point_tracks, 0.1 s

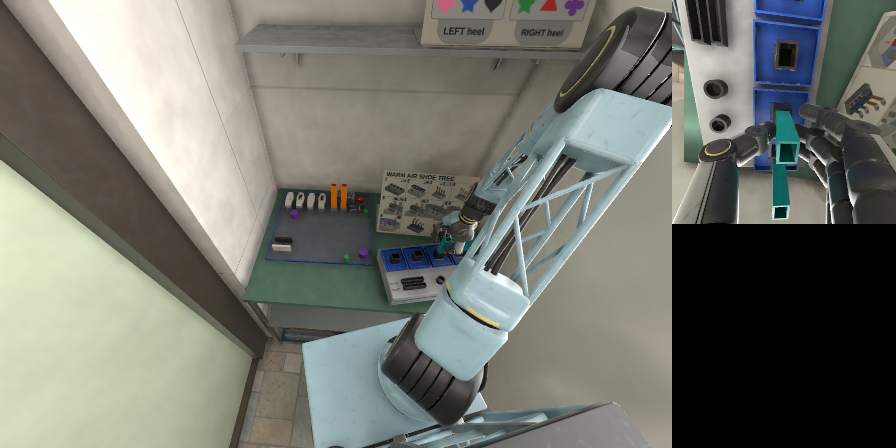R 437 82 964, -5 58 81, -15 -81 57, 17, tips 0 -21 176, 30 28 178, 0 19 179, -30 28 178. Base. Camera 951, 0 -64 -77
0: (458.3, 226.6, 0.866)
1: (446.3, 247.6, 0.954)
2: (442.6, 239.7, 0.974)
3: (0.000, -0.021, 0.176)
4: (0.030, 0.028, 0.178)
5: (0.000, 0.019, 0.179)
6: (-0.030, 0.028, 0.178)
base: (0.000, 0.000, 0.000)

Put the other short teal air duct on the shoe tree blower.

0: (458.3, 226.6, 0.866)
1: (446.5, 247.8, 0.953)
2: (442.5, 239.5, 0.975)
3: (0.000, -0.022, 0.176)
4: (0.030, 0.029, 0.178)
5: (0.000, 0.019, 0.178)
6: (-0.030, 0.029, 0.178)
